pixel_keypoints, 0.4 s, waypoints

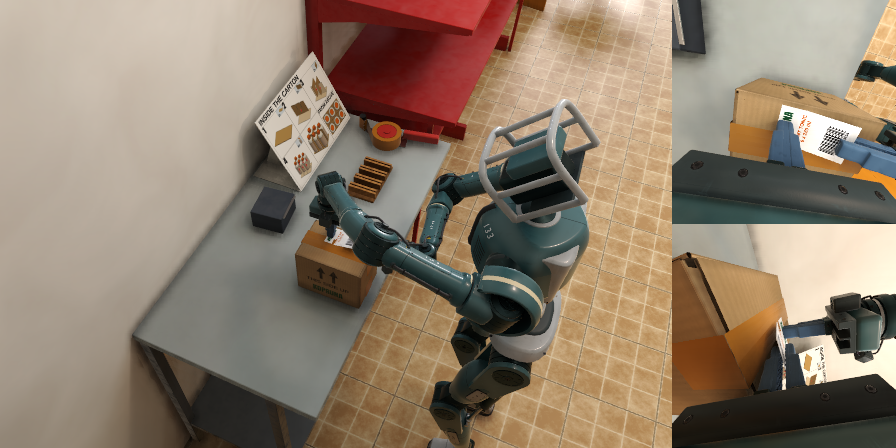R 60 48 1742, -88 -20 42, -18 -68 -71, 6. L -14 25 1767, 2 63 78, 91 31 -26, 0. Base. Camera 2432, -1 -63 -78

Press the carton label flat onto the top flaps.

R558536499520529501519517497 L493473501 B500500500
